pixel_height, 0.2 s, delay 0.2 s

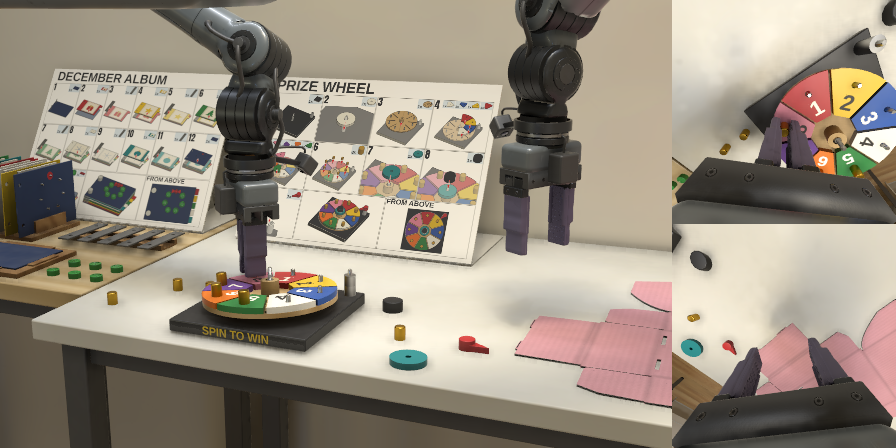R 252 309 1140, 0 100 0, 81 0 58, 66. L -116 368 1229, 0 100 0, 38 0 -92, 13. Base. Camera 421, 0 24 97, 100 1 0

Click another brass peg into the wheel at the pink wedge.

R537238112 L252269047500501500487 B500500500
